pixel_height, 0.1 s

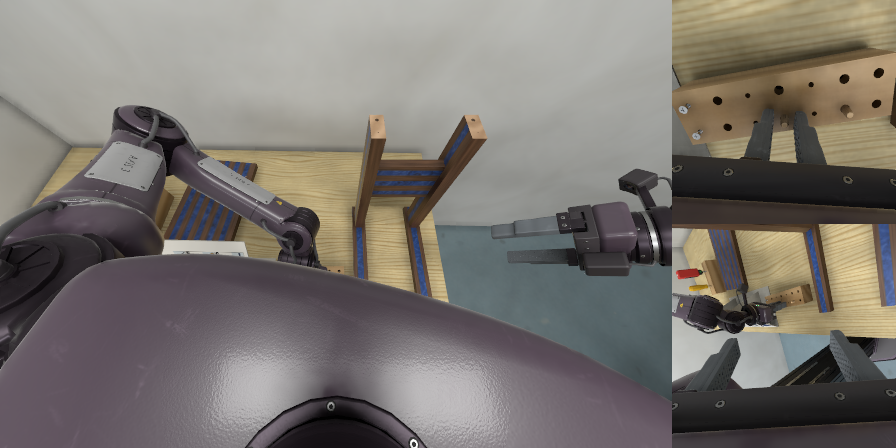R 282 344 126, -69 70 18, 68 71 -17, 90. L -81 665 134, 0 100 0, 97 0 -25, 20. Base. Camera 727, 0 90 43, 100 0 0

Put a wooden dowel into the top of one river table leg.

R508244383 L308280062500500500480 B500500500
